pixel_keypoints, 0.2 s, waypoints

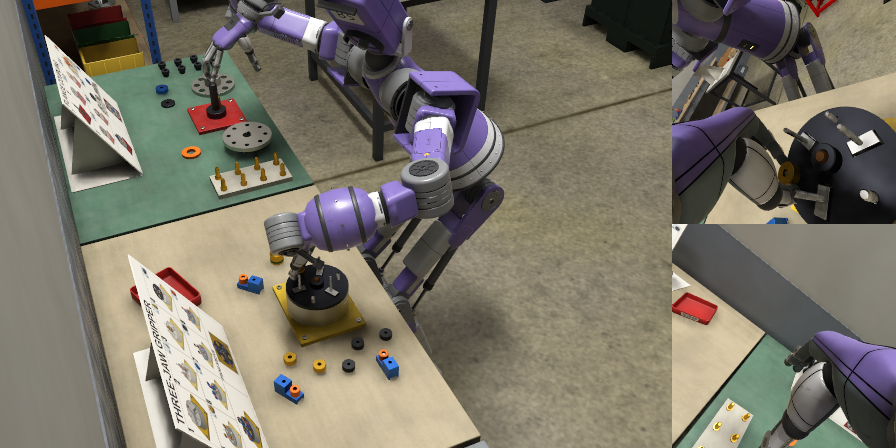R -246 -367 1834, 2 77 64, -90 29 -32, 96, tips 15 -12 123, 21 106 124, 4 106 125, -13 107 122. L -81 97 1644, -20 68 70, -41 59 -69, 15, tips 15 -26 125, 15 -67 126, 7 -44 74, -10 -40 66. Base. Camera 1211, -2 -77 -64

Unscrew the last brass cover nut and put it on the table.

L472509500460569503464560497t500495500i501507500m499500500r500499499 B500500500
